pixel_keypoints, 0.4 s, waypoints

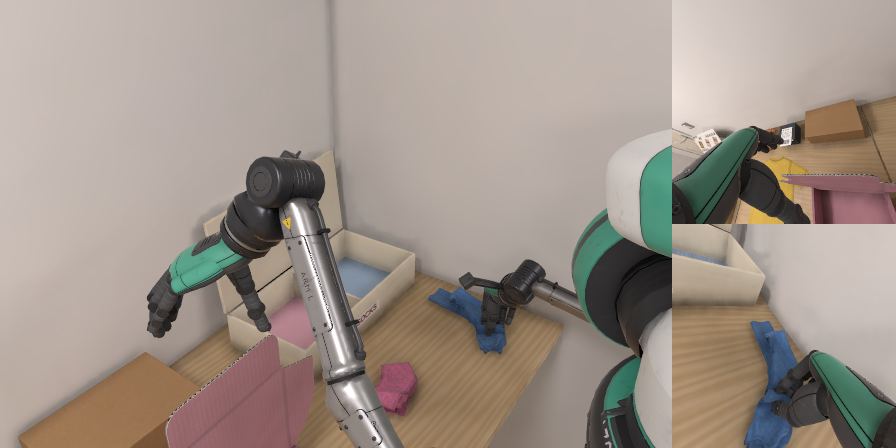R 326 218 1387, -8 86 51, 6 -50 86, 5, tips 15 33 126, 21 52 126, 4 54 125, -13 49 121, -28 53 110. L -145 114 773, 3 86 50, 99 5 -14, 96, tips 15 12 123, 21 -106 124, 4 -106 125, -13 -107 122, -28 -104 102. Base. Camera 913, -3 -86 -50

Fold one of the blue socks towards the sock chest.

R661573495651645497649637493t500511497i500496499m500498500r501498500l500496499 L365513500426646500333636500 B500500500
